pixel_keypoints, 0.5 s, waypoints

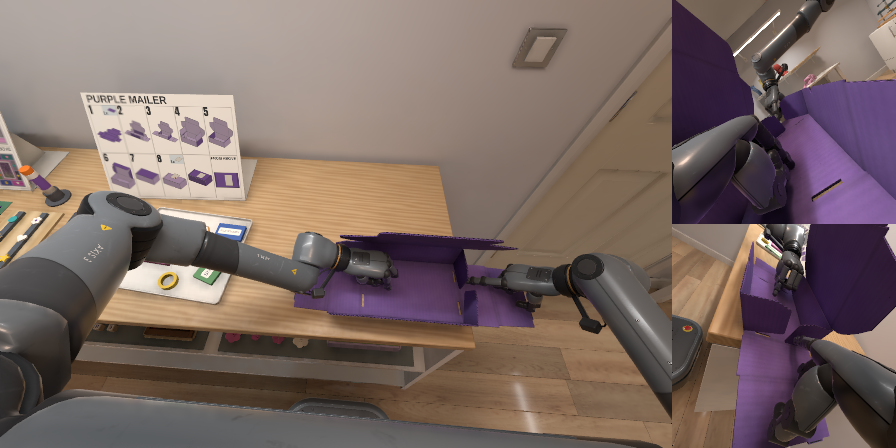R 409 181 693, 4 62 79, -82 -43 38, 57, tips 17 19 108, 33 142 98, 6 44 75, -13 40 66. L 126 151 721, 48 54 69, -88 24 42, 0, tips 23 -44 81, 24 -50 125, 6 -44 75, -13 -40 67. Base. Camera 1504, 0 -59 -81

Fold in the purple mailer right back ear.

R678578495673629491639598500t499500500i501505492m500499501r500500500 L529559506544591506551589506t500500500i500500499m500500500r500500500 B500500500
